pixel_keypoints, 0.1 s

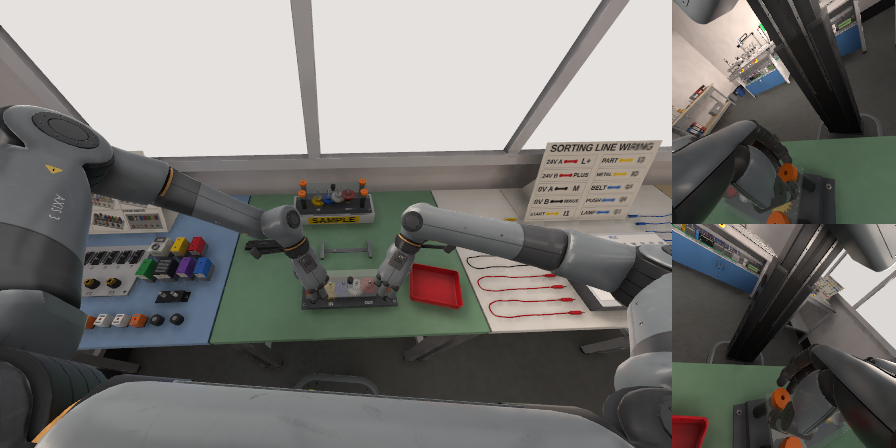R 154 179 630, -1 62 78, -60 62 -50, 31, tips 17 23 123, 26 71 125, 6 71 124, -13 40 67. L -69 184 626, 0 61 79, -65 -60 46, 21, tips 17 -28 123, 25 -66 125, 6 -64 124, -13 -42 57. Base. Camera 1505, 0 -62 -78

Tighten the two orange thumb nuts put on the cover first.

R563564501554583500553604499t500505500i499494500m500496500r500500499 L470569499474591496476604501t501490497i500506498m500502500r500500500 B500500500
